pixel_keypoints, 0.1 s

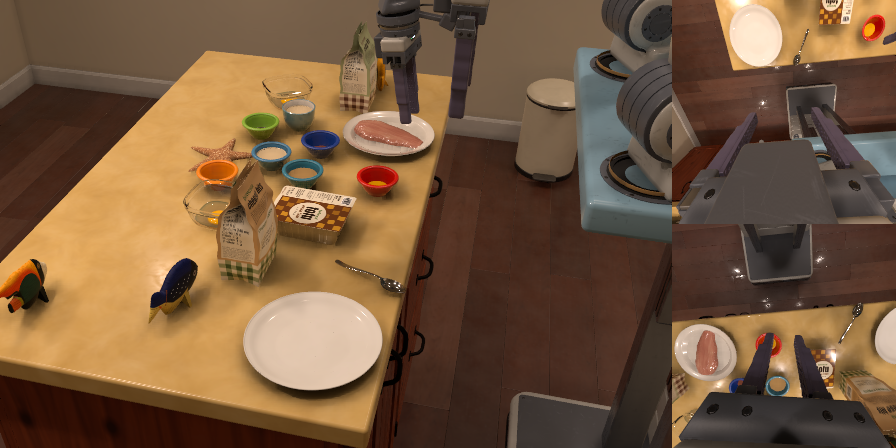R 124 -190 1249, 16 84 52, -41 54 -74, 30. L 151 -161 899, -1 81 58, 23 -56 79, 80. Camera 776, 1 -81 -58

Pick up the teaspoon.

R541286486562379479549399480 L635154500627275500619328500
